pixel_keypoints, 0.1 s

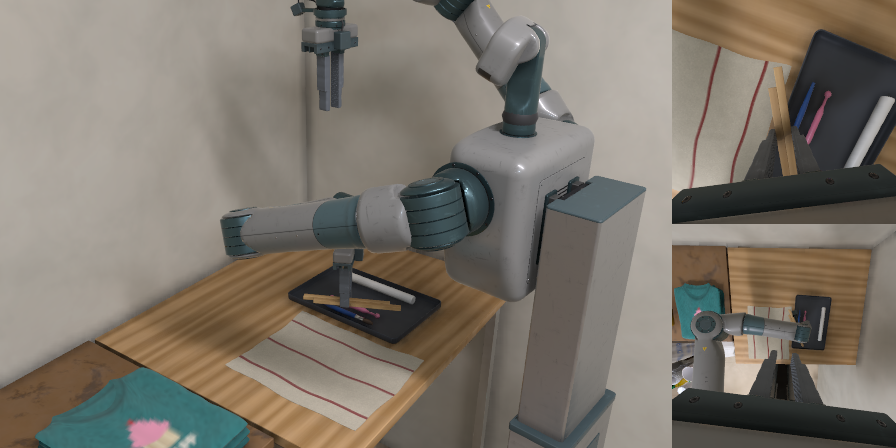R -12 -267 1483, 0 91 41, 68 -30 67, 26. L 25 197 1763, 0 91 42, 17 -41 90, 27. Base. Camera 985, 0 -91 -42

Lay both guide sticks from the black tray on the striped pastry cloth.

R493237500486322500501316500 L496566469495623468498635471
